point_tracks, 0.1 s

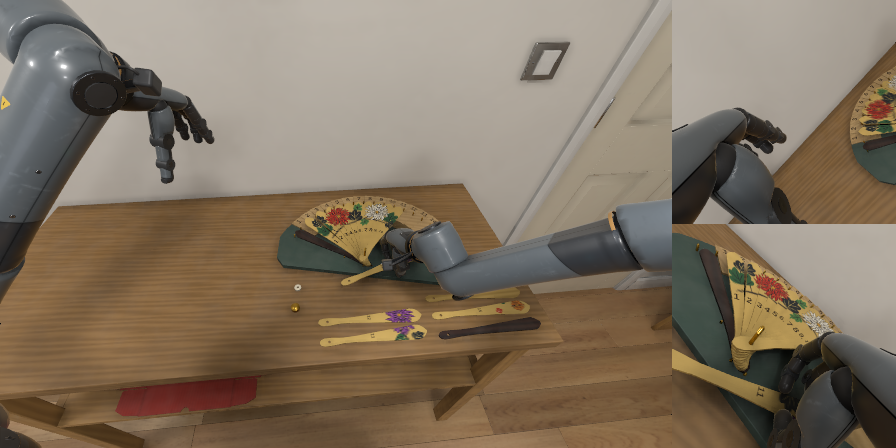R 140 96 723, -1 68 73, -21 -71 67, 8, tips 17 29 107, 25 62 110, 6 44 67, -13 41 60. L -249 -117 487, 0 70 71, -14 70 -70, 96, tips 17 13 122, 29 -106 123, 6 -107 125, -18 -107 121. Base. Head 8 45. Camera 610, 0 -70 -71
0: (400.2, 229.5, 0.635)
1: (393.7, 266.6, 0.714)
2: (389.9, 257.5, 0.732)
3: (0.017, 0.029, 0.107)
4: (0.025, 0.062, 0.110)
5: (0.006, 0.044, 0.067)
6: (-0.013, 0.041, 0.060)
10: (153.3, 76.1, 0.402)
11: (166.0, 173.2, 0.447)
12: (201.2, 135.4, 0.527)
13: (0.017, 0.013, 0.122)
14: (0.029, -0.106, 0.123)
15: (0.006, -0.107, 0.125)
16: (-0.018, -0.107, 0.121)
base: (0.000, 0.000, 0.000)
head: (0.145, 0.791)

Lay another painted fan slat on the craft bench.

0: (399.8, 230.1, 0.634)
1: (392.8, 266.0, 0.715)
2: (390.1, 259.4, 0.728)
3: (0.018, 0.031, 0.106)
4: (0.025, 0.058, 0.108)
5: (0.006, 0.045, 0.067)
10: (153.2, 76.2, 0.402)
11: (166.0, 173.3, 0.447)
12: (201.2, 135.4, 0.527)
